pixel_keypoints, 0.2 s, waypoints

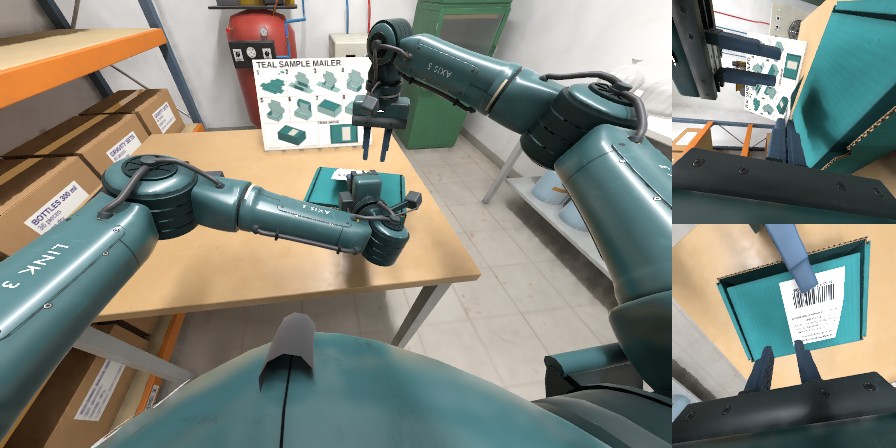R 91 -165 533, 0 69 72, -98 -13 12, 30. L 35 -98 502, -17 -59 79, -2 80 60, 0. Base. Camera 432, 0 -69 -72

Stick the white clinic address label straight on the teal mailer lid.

R533326527537406524517403523 L535495553518457545520442538 B500500500
